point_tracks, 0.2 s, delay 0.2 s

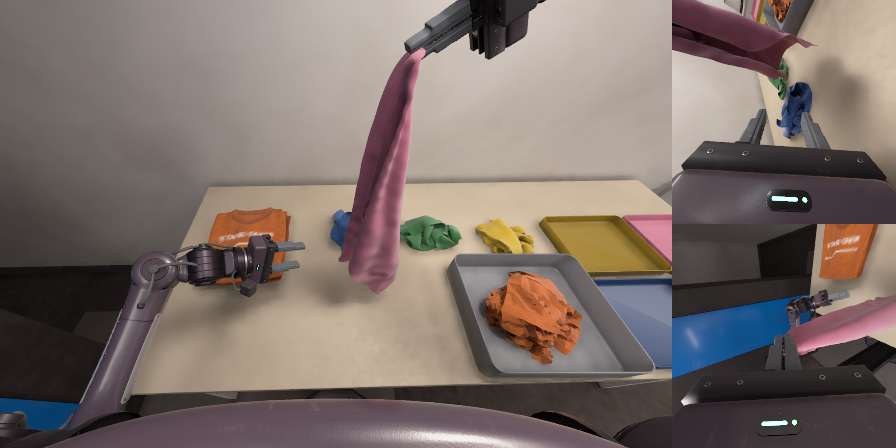R 103 -223 304, -85 44 28, 49 49 72, 2. L -100 80 611, 81 -3 59, -30 84 45, 50. Base. Head 0 50. Camera 757, 0 -64 -77
0: (517.6, -21.7, 0.270)
1: (414.1, 37.9, 0.296)
2: (418.3, 55.5, 0.312)
10: (247.7, 260.1, 0.541)
11: (292.7, 265.0, 0.627)
12: (299.1, 243.5, 0.596)
base: (0.000, 0.000, 0.000)
head: (0.000, 0.874)

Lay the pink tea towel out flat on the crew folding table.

0: (518.1, -21.7, 0.270)
1: (414.8, 38.7, 0.297)
2: (418.6, 54.8, 0.311)
10: (253.7, 258.3, 0.544)
11: (299.5, 267.1, 0.621)
12: (303.3, 241.7, 0.604)
